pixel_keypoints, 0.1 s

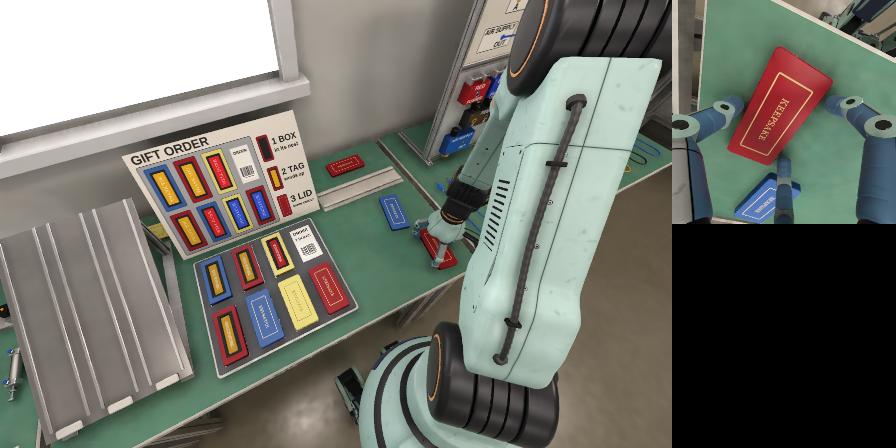R 280 63 773, 0 56 83, -95 26 -17, 92, tips 0 -54 147, 47 27 147, -47 27 147. Base. Head -28 56. Camera 1516, 0 -56 -83

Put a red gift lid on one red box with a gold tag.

R609498506614524506577541504t500500500i500500500m500500500
